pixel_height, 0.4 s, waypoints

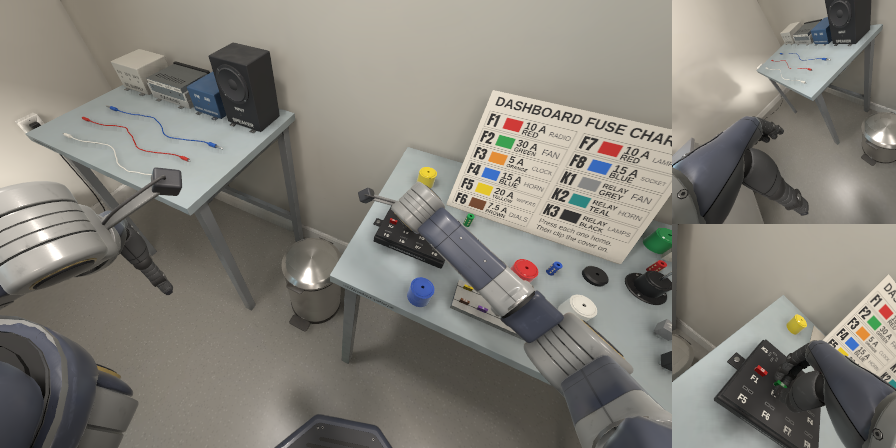R 179 580 472, 5 100 6, 38 -8 92, 3, tips 15 37 124, 24 56 125, 6 55 126, -10 43 56, -22 42 51. L -285 392 246, 7 100 7, 71 0 -71, 96, tips 15 12 123, 21 -106 124, 4 -106 125, -13 -107 122, -28 -104 102. Base. Camera 626, 0 77 63, 100 0 0

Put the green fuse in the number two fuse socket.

R410220061493510506507t500497500i500503500m500506500r500498502l501498502 L147261233
